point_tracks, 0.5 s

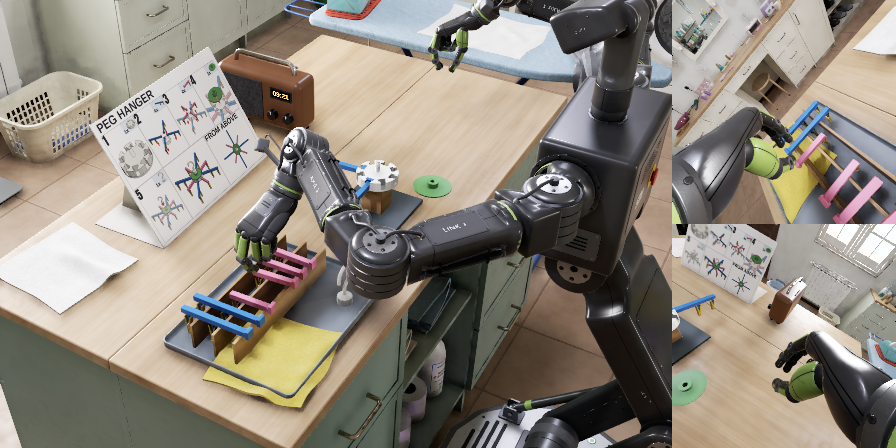R 263 -380 2079, -13 91 40, -92 -26 29, 15, tips 15 31 125, 24 62 125, 6 62 125, -10 41 66, -21 39 59. L -139 64 1573, 0 81 58, 73 -40 56, 19, tips 15 -30 125, 24 -64 126, 6 -64 126, -10 -40 66, -22 -39 59. Base. Camera 1162, 0 -80 -60
0: (454.2, 14.1, 2.031)
1: (451.9, 65.9, 2.074)
2: (437.8, 62.8, 2.084)
3: (0.015, 0.031, 0.125)
4: (0.024, 0.062, 0.125)
5: (0.006, 0.062, 0.125)
6: (-0.010, 0.041, 0.066)
7: (-0.021, 0.039, 0.059)
10: (254.7, 203.7, 1.503)
11: (266.4, 253.8, 1.584)
12: (249.7, 262.8, 1.562)
13: (0.015, -0.030, 0.125)
14: (0.024, -0.064, 0.126)
15: (0.006, -0.064, 0.126)
16: (-0.010, -0.040, 0.066)
17: (-0.022, -0.039, 0.059)
base: (0.000, 0.000, 0.000)

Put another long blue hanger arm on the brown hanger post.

0: (454.1, 14.1, 2.030)
1: (451.9, 65.9, 2.073)
2: (437.7, 62.9, 2.084)
10: (226.0, 241.9, 1.460)
11: (237.3, 289.7, 1.545)
12: (224.4, 302.1, 1.518)
17: (-0.021, -0.039, 0.058)
